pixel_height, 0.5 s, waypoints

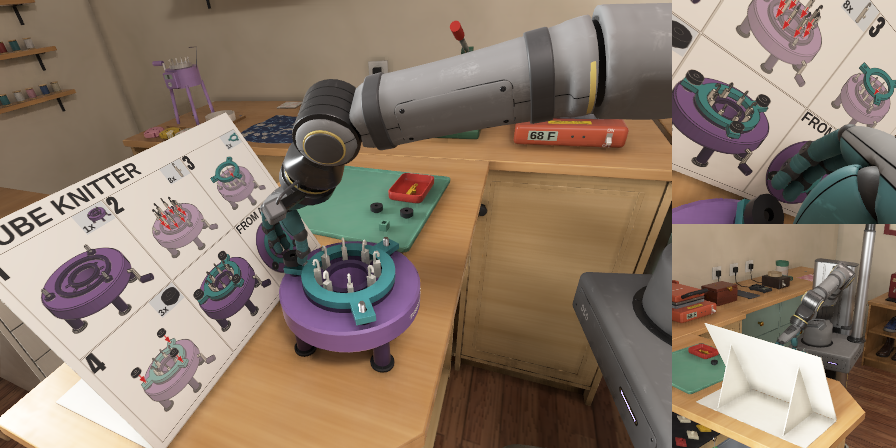R -95 296 428, 1 100 -1, -68 2 74, 36, tips 13 15 104, 17 63 105, 4 64 106. Base. Camera 425, -6 52 85, 99 11 0

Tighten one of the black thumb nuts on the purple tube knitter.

R291250130500357502501t500500500i500500500m500500500 B500500500
